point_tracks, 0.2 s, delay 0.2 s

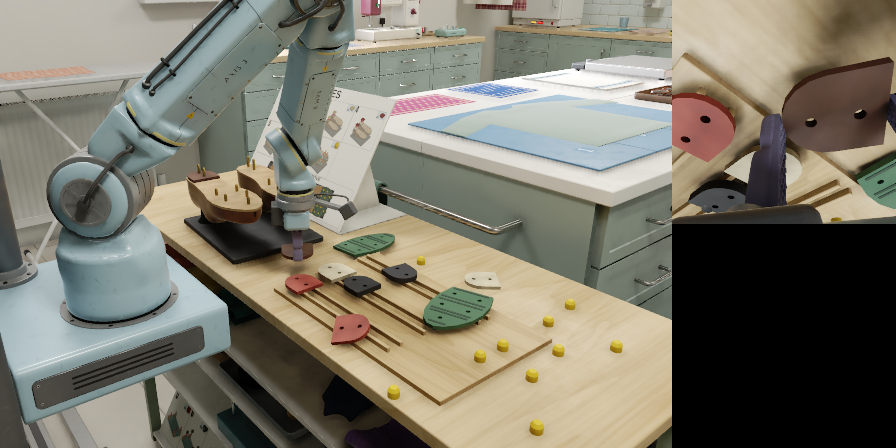R -68 51 1094, 1 93 37, -9 -37 93, 58. Base. Camera 1258, -1 -93 -37
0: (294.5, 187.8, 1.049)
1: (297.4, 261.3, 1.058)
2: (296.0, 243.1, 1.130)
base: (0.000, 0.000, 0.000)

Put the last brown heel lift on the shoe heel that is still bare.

0: (294.4, 180.2, 1.044)
1: (297.1, 253.1, 1.057)
2: (295.9, 237.5, 1.121)
